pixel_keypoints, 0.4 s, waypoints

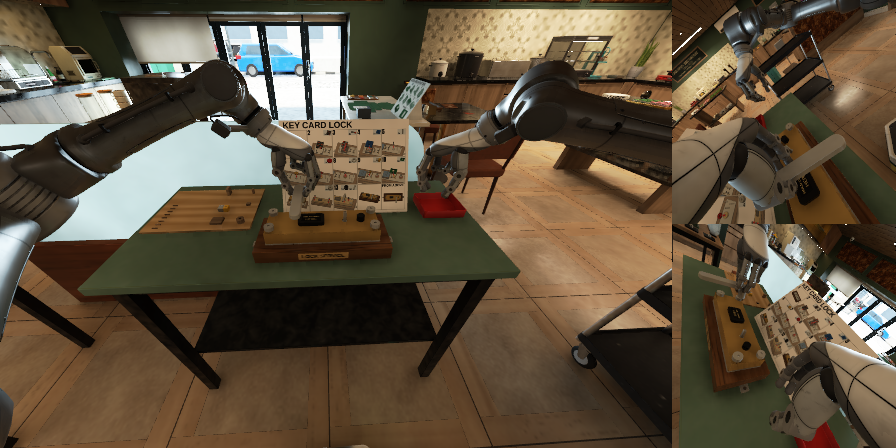R 235 -83 529, 0 79 62, -68 -45 57, 31, tips 15 27 134, 26 74 135, 6 74 135, -10 43 72. L -90 -82 531, 1 77 64, -100 4 -3, 17, tips 16 -35 134, 26 -68 135, 7 -69 135, -12 -47 60. Base. Camera 444, 0 -79 -62

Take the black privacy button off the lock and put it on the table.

R567373534568455526548442532t500500500i500500500m500500500r500500500 L379379479393452496403452496t502477492i497512496m500510496r500500500 B500500500
